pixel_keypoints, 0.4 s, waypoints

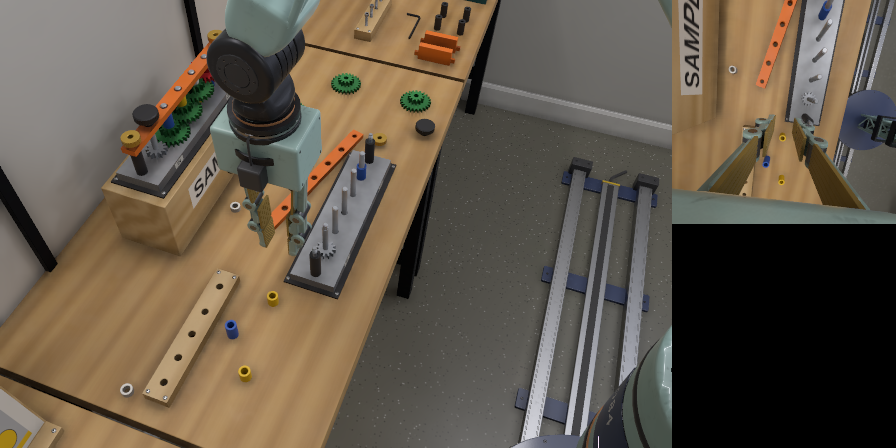R -85 16 975, 1 61 79, 94 27 -22, 36. Camera 878, 0 -62 -78

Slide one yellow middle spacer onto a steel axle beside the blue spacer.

R428514505419577503451593503
